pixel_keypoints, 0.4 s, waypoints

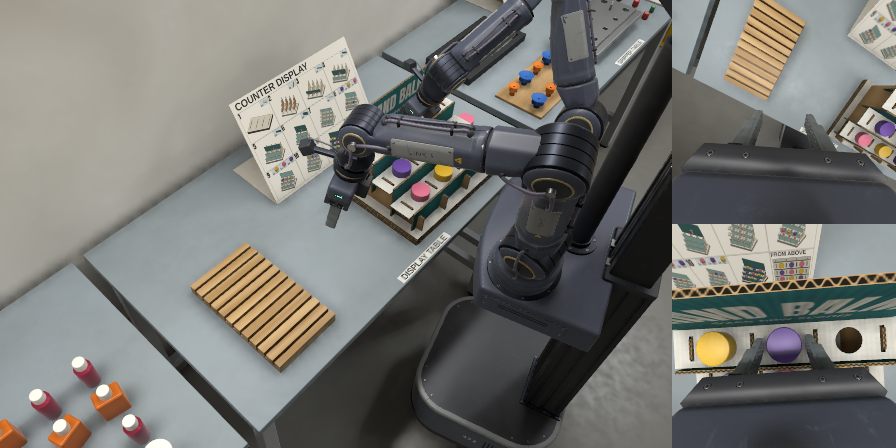R 187 -270 1500, -32 35 88, 68 -57 47, 59. L 3 -30 1125, -19 56 80, 33 -74 59, 61. Base. Camera 1183, 0 -63 -78

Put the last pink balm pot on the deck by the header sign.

R591303490560353489580329492 L513418500507455500494498500 B500500501
